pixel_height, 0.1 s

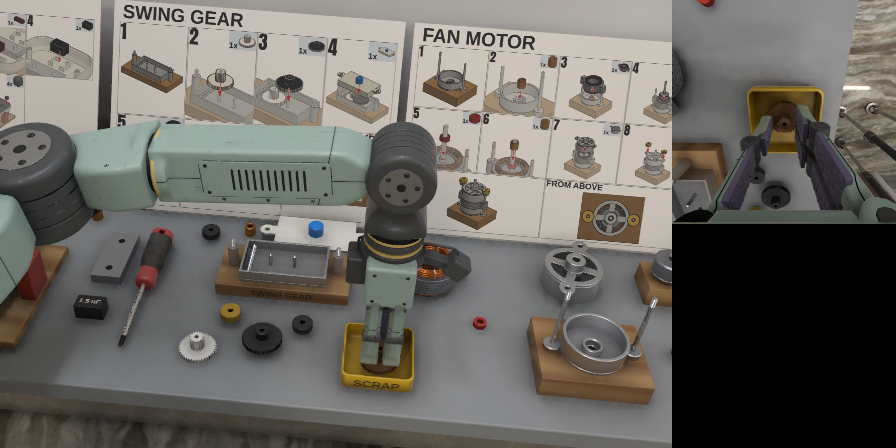R 84 644 593, 0 100 0, -8 0 -100, 26. Camera 686, 3 62 78, 100 -5 0

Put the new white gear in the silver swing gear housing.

R370321069500514500503
